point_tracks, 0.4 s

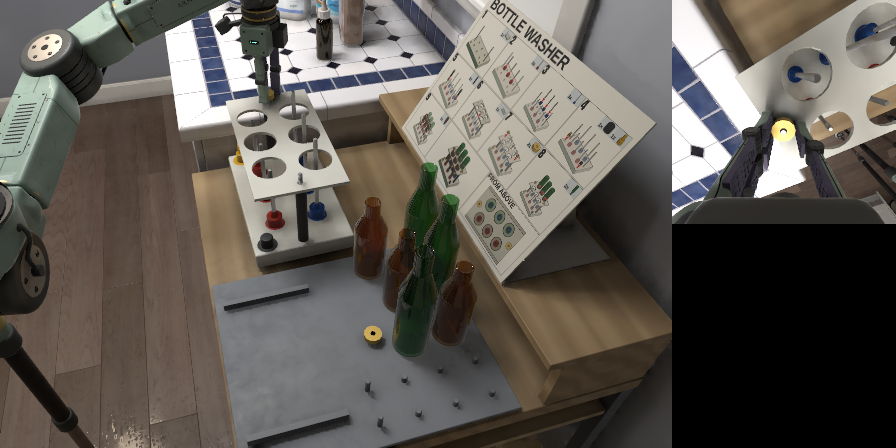R -139 -269 1103, 0 71 70, -21 68 -70, 27. Base. Camera 1582, 1 -71 -70
0: (260.1, 31.3, 1.019)
1: (269.1, 82.7, 1.120)
2: (262.0, 94.9, 1.087)
base: (0.000, 0.000, 0.000)

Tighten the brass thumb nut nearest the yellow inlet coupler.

0: (260.2, 31.6, 1.021)
1: (275.0, 86.5, 1.112)
2: (255.9, 91.4, 1.098)
